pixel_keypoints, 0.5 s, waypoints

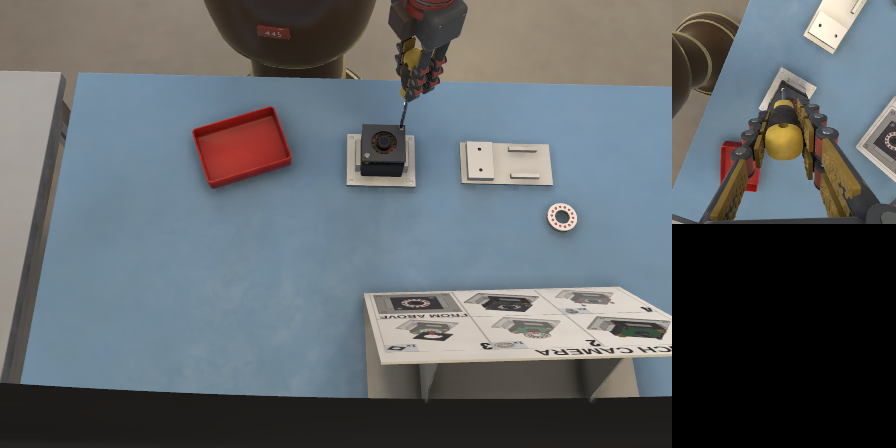R 110 -215 933, -1 36 93, 51 81 -30, 30. Base. Camera 1029, 1 -35 -94

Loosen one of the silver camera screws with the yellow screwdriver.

R586197502568279493581275511 B500500500
